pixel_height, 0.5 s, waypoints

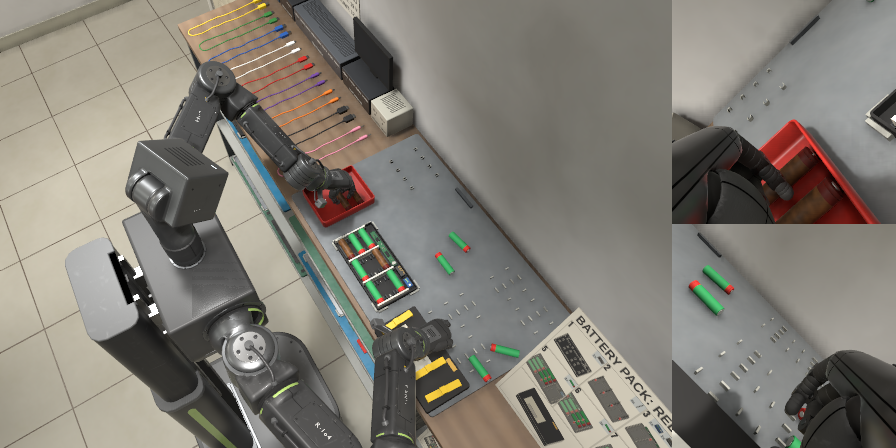R 122 1268 465, 8 99 6, 82 -10 56, 16, tips 13 19 91, 14 59 91, 5 37 62, -9 34 56, -18 33 50. L -76 1331 896, 0 100 0, -87 0 -48, 12, tips 13 -22 104, 13 -57 105, 5 -37 61, -8 -33 53, -18 -33 47. Base. Camera 1370, -6 85 52, 100 7 0

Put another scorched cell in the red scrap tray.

R431340102500500500501m501500500r500500499l500500500 L341190074500500500501t500499500i500500500m500500502r500499502l501501503 B500500500
